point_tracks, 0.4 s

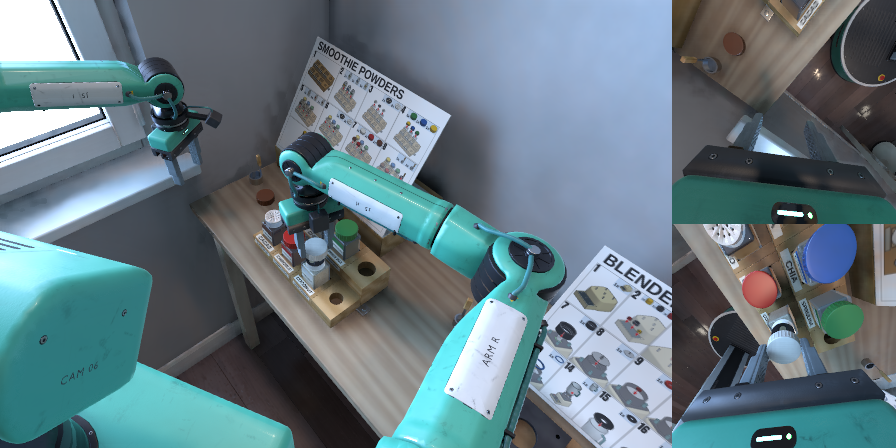R -41 44 859, 4 74 68, 91 -31 29, 47. L -325 -121 941, -2 66 75, -35 70 -62, 62. Base. Camera 1624, 2 -66 -75
0: (309.9, 198.7, 0.778)
1: (298.8, 250.6, 0.849)
2: (329.6, 239.8, 0.868)
10: (172.2, 122.2, 0.851)
11: (176.2, 179.9, 0.915)
12: (197.2, 156.8, 0.966)
base: (0.000, 0.000, 0.000)

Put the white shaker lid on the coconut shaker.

0: (310.1, 205.2, 0.792)
1: (299.7, 255.7, 0.863)
2: (328.4, 244.9, 0.883)
10: (172.2, 122.3, 0.851)
11: (176.1, 179.9, 0.915)
12: (197.1, 156.8, 0.966)
